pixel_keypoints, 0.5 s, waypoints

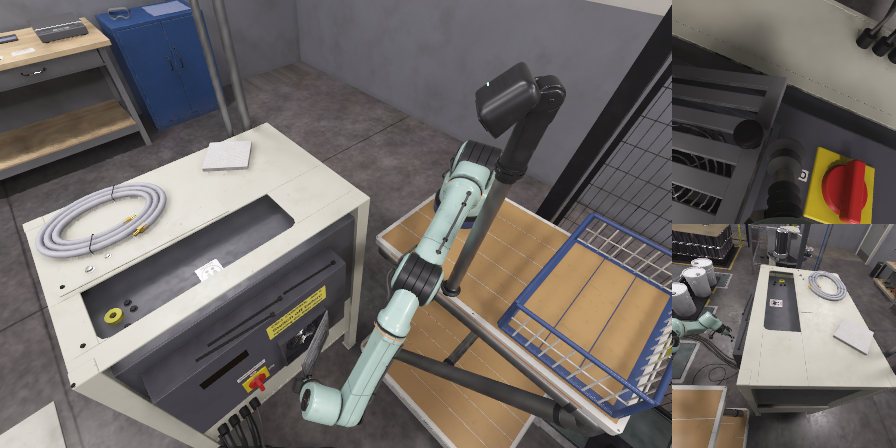R -101 467 964, -32 18 93, -31 91 -28, 40. Camera 1745, 0 -67 -74

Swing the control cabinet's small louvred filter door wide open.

R466742488467709492460741494
